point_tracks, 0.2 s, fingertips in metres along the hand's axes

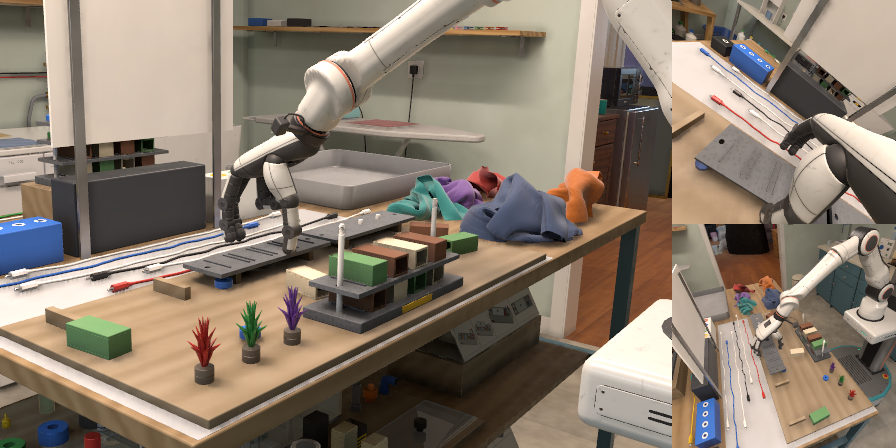R -124 22 1288, -3 97 23, -79 -17 59, 100, tips 21 6 177, 33 127 178, 9 128 178, -14 57 94, -30 56 85. Base. Camera 1233, 3 -97 -23
0: (261.1, 164.6, 1.260)
1: (287.6, 242.6, 1.253)
2: (234.4, 229.6, 1.324)
3 thumb: (0.021, 0.006, 0.177)
4 index: (0.033, 0.127, 0.178)
5 middle: (0.009, 0.128, 0.178)
6 ring: (-0.014, 0.057, 0.094)
7 little: (-0.030, 0.056, 0.085)
base: (0.000, 0.000, 0.000)

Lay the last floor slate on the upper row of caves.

0: (261.2, 175.1, 1.263)
1: (287.9, 252.9, 1.256)
2: (234.3, 239.5, 1.326)
3 thumb: (0.021, 0.005, 0.176)
4 index: (0.033, 0.128, 0.178)
